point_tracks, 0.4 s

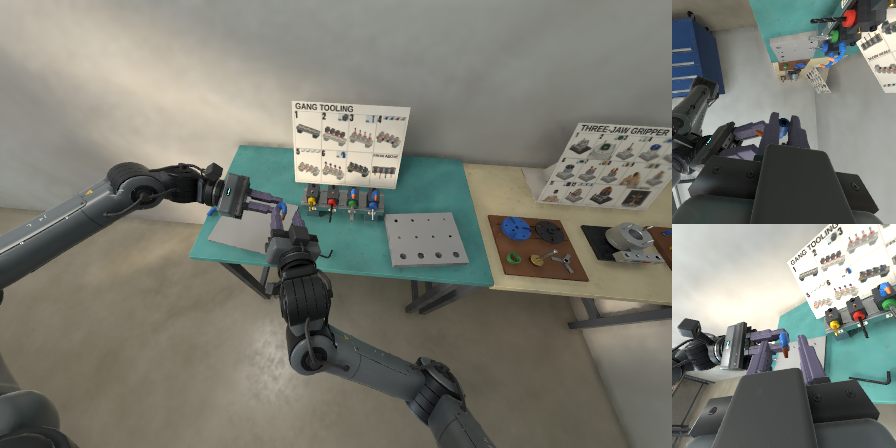R -113 -16 507, -29 -67 69, 85 15 51, 39. L -148 -45 556, 94 21 27, 14 -96 25, 16. Base. Head 15 60. Camera 1591, 0 -51 -86
0: (294.0, 256.8, 0.425)
1: (272.2, 213.7, 0.492)
2: (297.3, 218.1, 0.522)
10: (223.5, 193.1, 0.524)
11: (276.9, 198.2, 0.561)
12: (273.9, 211.7, 0.552)
base: (0.000, 0.000, 0.000)
head: (0.260, 1.039)

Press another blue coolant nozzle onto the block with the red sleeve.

0: (293.3, 257.0, 0.424)
1: (271.7, 213.9, 0.492)
2: (296.6, 218.3, 0.522)
10: (222.8, 193.2, 0.524)
11: (275.6, 201.2, 0.559)
12: (273.9, 208.8, 0.554)
base: (0.000, 0.000, 0.180)
